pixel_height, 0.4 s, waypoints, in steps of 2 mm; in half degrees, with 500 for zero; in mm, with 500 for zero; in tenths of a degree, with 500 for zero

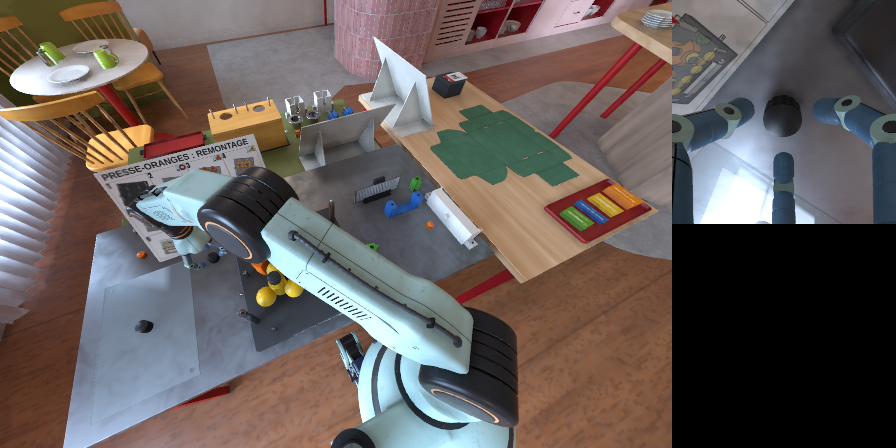R -400 652 299, 0 100 0, 61 0 -79, 52, tips 0 -34 147, 29 17 147, -29 16 146. Base. Camera 1489, 0 85 53, 100 0 0

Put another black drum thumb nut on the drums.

R212256408500500500501i500500500m500500500 B500500500
